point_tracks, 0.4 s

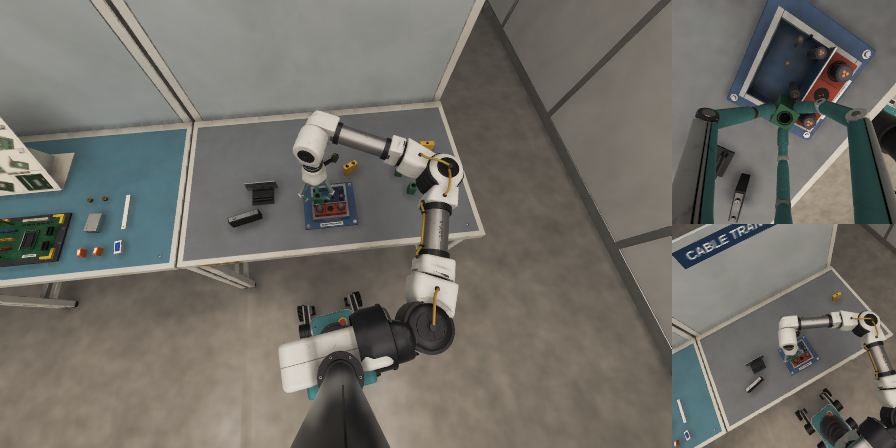R -69 -106 947, 0 35 94, 10 93 -34, 29, tips 0 -19 199, 19 10 199, -20 10 199. Base. Camera 944, 0 -36 -93
0: (314.0, 178.0, 0.834)
1: (315.9, 188.7, 0.955)
2: (316.9, 200.4, 0.938)
3: (0.000, -0.019, 0.199)
4: (0.019, 0.010, 0.199)
5: (-0.020, 0.010, 0.199)
base: (0.000, 0.000, 0.000)

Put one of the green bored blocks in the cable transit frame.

0: (314.3, 181.6, 0.855)
1: (316.3, 193.3, 0.974)
2: (317.0, 201.3, 0.962)
3: (0.000, -0.018, 0.199)
4: (0.011, 0.009, 0.197)
5: (-0.012, 0.009, 0.197)
